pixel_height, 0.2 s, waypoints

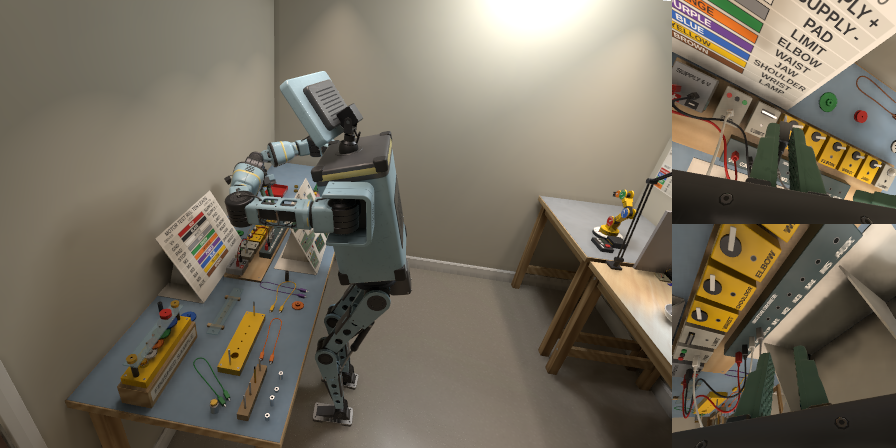R -257 813 1608, 37 83 -41, 78 -4 63, 21. L -342 753 1420, -28 95 16, -10 -19 98, 11. Base. Camera 995, 4 49 87, 100 -8 0

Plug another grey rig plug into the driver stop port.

R273197184499502496500 L238208228501483477489 B500500500
